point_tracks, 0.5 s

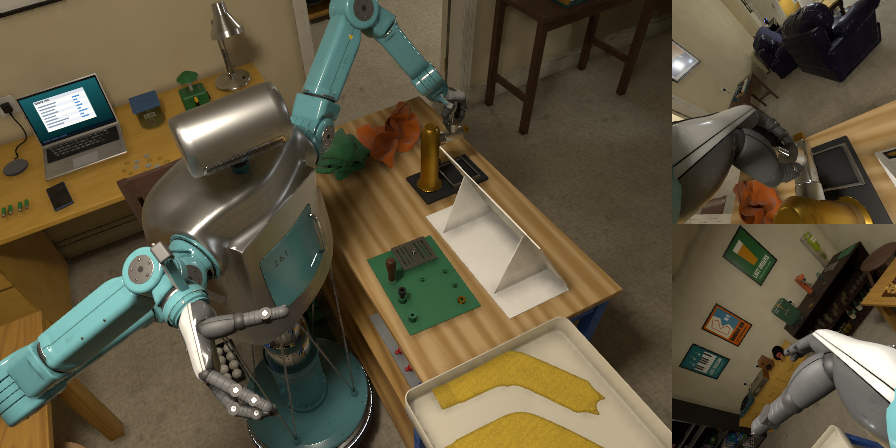R -79 166 653, 98 4 -19, -12 90 -41, 96, tips 15 -12 123, 21 106 124, 4 106 125. L 348 -305 1573, 12 67 73, -72 57 -41, 26, tips 16 -26 124, 24 -67 125, 6 -66 124. Base. Camera 1223, -11 -67 -73
0: (181.8, 349.1, 0.676)
1: (278.8, 311.7, 0.677)
2: (263.3, 406.2, 0.629)
3: (0.015, -0.012, 0.123)
4: (0.021, 0.106, 0.124)
5: (0.004, 0.106, 0.125)
10: (453.4, 86.2, 1.485)
11: (446.7, 124.6, 1.564)
12: (456.3, 117.0, 1.582)
13: (0.016, -0.026, 0.124)
14: (0.024, -0.067, 0.125)
15: (0.006, -0.066, 0.124)
base: (0.000, 0.000, 0.000)

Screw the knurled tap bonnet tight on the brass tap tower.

0: (182.1, 349.2, 0.675)
1: (279.2, 311.9, 0.677)
2: (263.7, 406.4, 0.629)
10: (453.6, 86.2, 1.485)
11: (446.4, 120.2, 1.578)
12: (456.8, 121.5, 1.568)
13: (0.018, -0.052, 0.115)
14: (0.022, -0.053, 0.121)
15: (0.006, -0.054, 0.120)
